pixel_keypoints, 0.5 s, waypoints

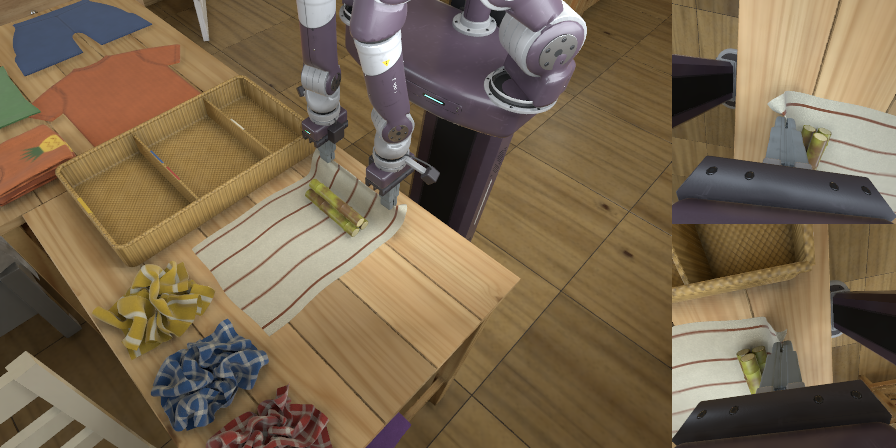R -20 -164 1075, 4 56 83, 72 -59 36, 2. L 114 -50 988, 6 60 80, -72 58 -37, 2. Base. Camera 831, -1 -61 -79

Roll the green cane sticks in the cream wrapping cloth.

R474348473479403483484397479 L535415476536476479546464480 B500500500
